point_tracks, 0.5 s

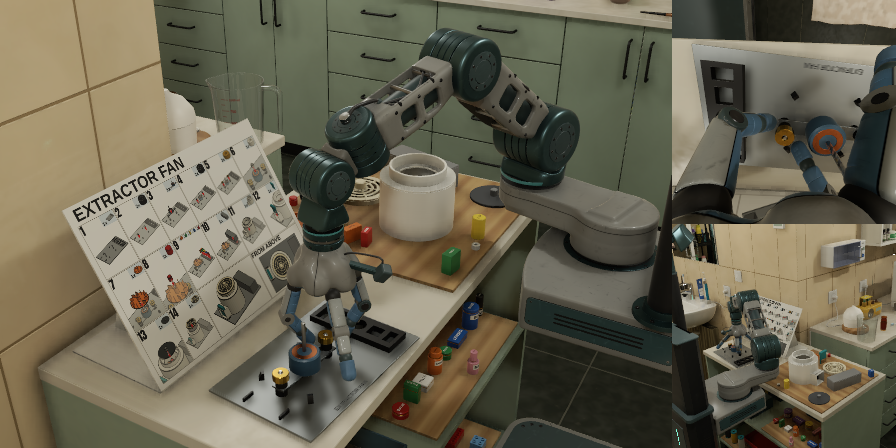R -15 166 1268, 2 88 47, -96 14 -23, 33, tips 0 -26 158, 125 0 137, 0 26 157, -124 0 138. Base. Camera 797, -1 -88 -47
0: (323.2, 264.4, 1.211)
1: (341.6, 328.5, 1.274)
2: (308.1, 334.5, 1.261)
3: (0.000, -0.026, 0.158)
4: (0.125, 0.000, 0.137)
5: (0.000, 0.026, 0.157)
6: (-0.124, 0.000, 0.138)
base: (0.000, 0.000, 0.000)

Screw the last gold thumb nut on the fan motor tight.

0: (323.1, 264.5, 1.211)
1: (337.8, 329.2, 1.272)
2: (312.0, 333.9, 1.263)
3: (0.000, -0.020, 0.158)
4: (0.126, 0.000, 0.136)
5: (0.000, 0.020, 0.158)
6: (-0.128, 0.000, 0.134)
